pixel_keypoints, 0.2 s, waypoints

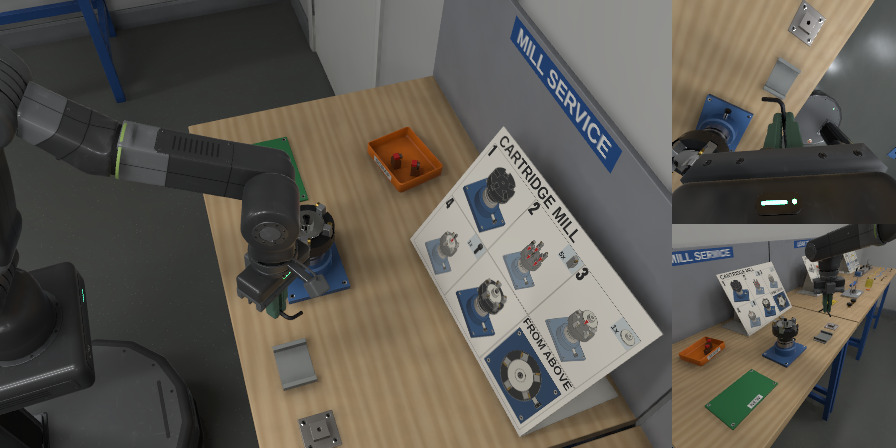R -94 131 980, -4 65 76, -61 59 -53, 5. Camera 1025, 0 -59 -80

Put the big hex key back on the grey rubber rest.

R424618512447656517437667526
